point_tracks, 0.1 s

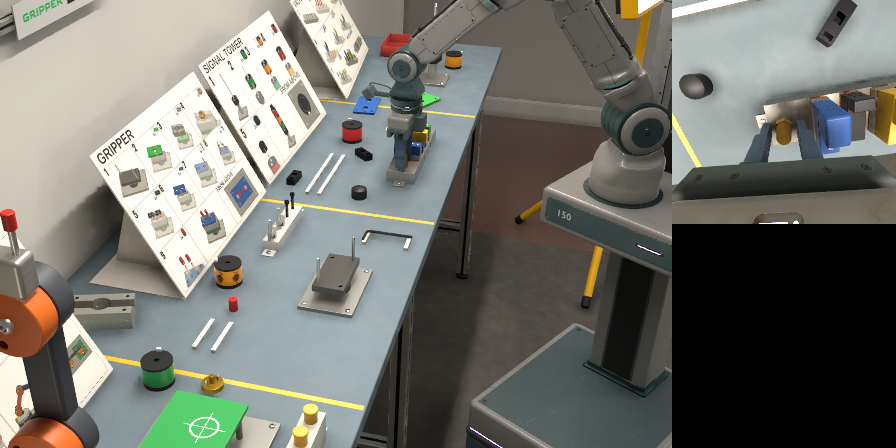R 150 -144 1938, 0 86 50, 37 -47 80, 33. Base. Camera 899, 0 -86 -50
0: (404.5, 108.1, 1.878)
1: (398.7, 163.1, 1.917)
2: (405.9, 153.5, 1.959)
base: (0.000, 0.000, 0.000)

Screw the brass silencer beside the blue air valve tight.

0: (404.8, 107.9, 1.878)
1: (405.2, 163.3, 1.915)
2: (399.9, 153.0, 1.960)
